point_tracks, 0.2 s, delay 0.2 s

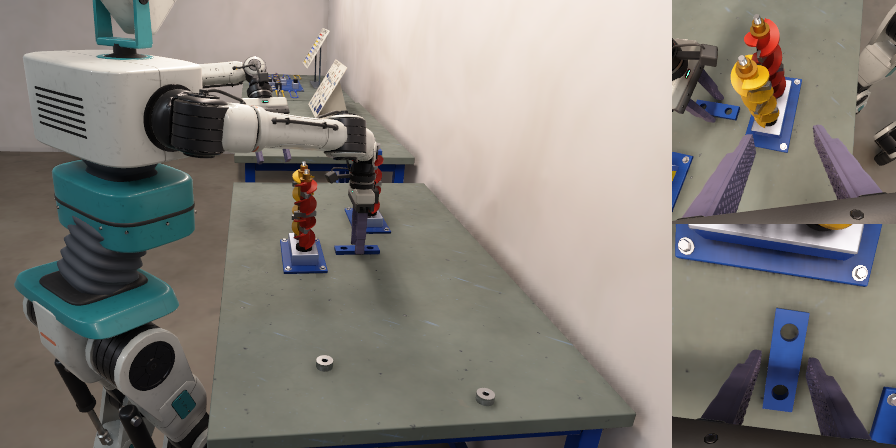R 58 56 1519, -5 93 36, -14 -37 92, 52. L -166 -178 1504, 22 96 -19, -89 12 -43, 67. Base. Camera 629, 5 -93 -37
0: (359.5, 201.8, 1.476)
1: (358.9, 249.1, 1.486)
2: (354.4, 238.4, 1.552)
10: (264.1, 115.4, 1.527)
11: (257.6, 157.8, 1.485)
12: (288.0, 155.5, 1.522)
base: (0.000, 0.000, 0.000)

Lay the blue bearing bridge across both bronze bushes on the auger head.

0: (359.1, 205.7, 1.480)
1: (357.6, 250.6, 1.504)
2: (354.9, 244.1, 1.543)
10: (264.0, 115.4, 1.527)
11: (257.6, 157.8, 1.485)
12: (288.0, 155.5, 1.522)
